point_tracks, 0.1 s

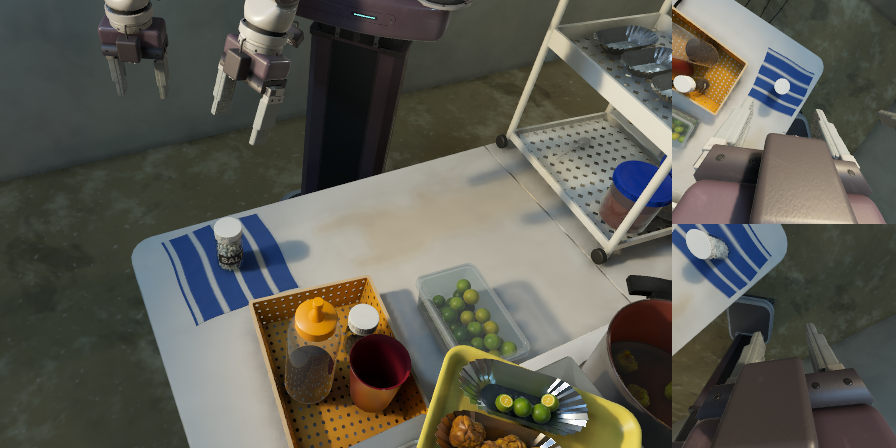R -332 -235 1000, -10 66 74, -100 -6 -8, 60. L -150 -160 902, -32 79 53, -70 -57 42, 83. Camera 907, 9 -67 -74
0: (130.7, 22.5, 0.910)
1: (165.8, 88.1, 1.003)
2: (118.5, 84.7, 0.996)
10: (258.4, 47.4, 0.839)
11: (218.3, 104.3, 0.923)
12: (260.4, 137.2, 0.880)

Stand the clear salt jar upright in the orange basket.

0: (132.9, 34.7, 0.925)
1: (167.3, 98.3, 1.018)
2: (120.6, 94.9, 1.011)
10: (258.1, 59.7, 0.854)
11: (218.6, 114.6, 0.938)
12: (260.0, 147.5, 0.895)
